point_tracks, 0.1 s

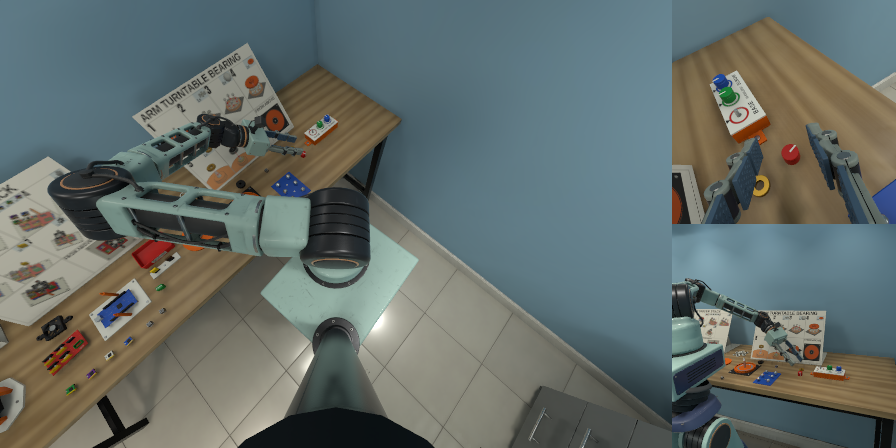R -154 -289 818, 71 -11 70, 45 83 -32, 52. Base. Camera 734, 0 -36 -93
0: (262.2, 139.0, 0.734)
1: (289.1, 136.9, 0.829)
2: (296.8, 151.1, 0.806)
base: (0.000, 0.000, 0.000)

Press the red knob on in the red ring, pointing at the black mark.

0: (263.0, 139.5, 0.737)
1: (289.6, 137.5, 0.833)
2: (297.3, 151.6, 0.810)
